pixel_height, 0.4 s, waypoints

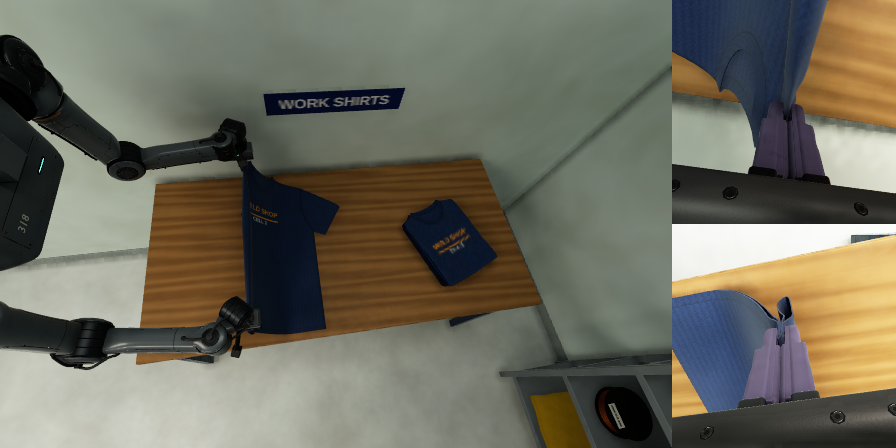R -192 1068 155, 0 100 0, -99 0 -14, 4. L -288 1070 771, -1 100 0, -99 -1 -15, 4. Base. Camera 1271, 7 89 44, 100 -8 0

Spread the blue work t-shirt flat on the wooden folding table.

R252322241501499500496 L246160239500500499496
